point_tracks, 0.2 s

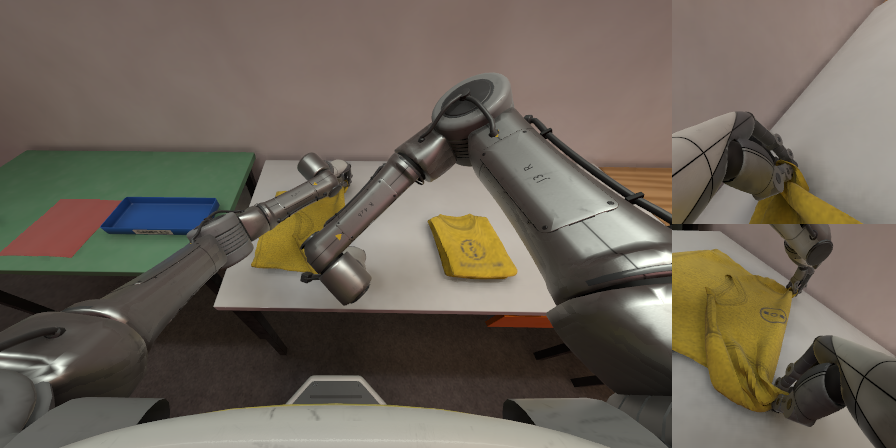R 30 146 661, 0 62 78, 23 -76 60, 0, tips 18 46 134, 27 58 137, 5 47 133, -11 52 131. L 32 -155 909, 15 45 88, -54 78 -31, 0, tips 20 -57 129, 28 -62 136, 6 -58 134, -11 -53 131. Base. Head 0 50. Camera 1449, 0 -64 -77
0: (347.0, 251.8, 0.567)
1: (344.7, 276.8, 0.655)
2: (346.2, 270.6, 0.667)
3: (0.018, 0.046, 0.134)
4: (0.027, 0.058, 0.137)
5: (0.005, 0.047, 0.133)
6: (-0.011, 0.052, 0.131)
10: (339.2, 163.2, 0.803)
11: (341.9, 185.7, 0.906)
12: (344.6, 182.0, 0.912)
13: (0.020, -0.057, 0.129)
14: (0.028, -0.062, 0.136)
15: (0.006, -0.058, 0.134)
16: (-0.011, -0.053, 0.131)
base: (0.000, 0.000, 0.000)
head: (0.001, 0.874)

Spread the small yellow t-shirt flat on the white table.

0: (347.1, 251.9, 0.567)
1: (344.8, 276.9, 0.655)
2: (346.3, 270.6, 0.667)
3: (0.016, 0.041, 0.133)
4: (0.025, 0.064, 0.136)
5: (0.006, 0.062, 0.135)
6: (-0.011, 0.062, 0.131)
10: (339.2, 163.1, 0.803)
11: (341.9, 185.6, 0.906)
12: (344.6, 181.9, 0.912)
13: (0.017, -0.041, 0.133)
14: (0.026, -0.061, 0.134)
15: (0.007, -0.064, 0.135)
16: (-0.011, -0.062, 0.132)
